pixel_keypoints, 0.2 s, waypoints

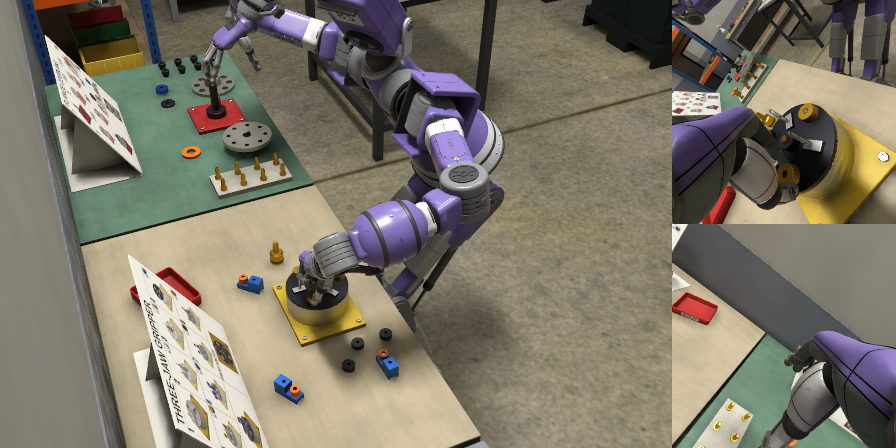R -246 -368 1834, 2 77 64, -90 29 -32, 96, tips 15 -12 123, 21 106 124, 4 106 125, -13 107 122. L -47 146 1581, -21 78 58, 19 62 -76, 10, tips 14 -29 124, 16 -64 126, 7 -43 71, -10 -41 63. Base. Camera 1211, -2 -77 -64

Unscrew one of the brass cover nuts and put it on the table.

R393204500 L486531507480606504474598497t502480493i504523491m500500498r500500498 B500500500
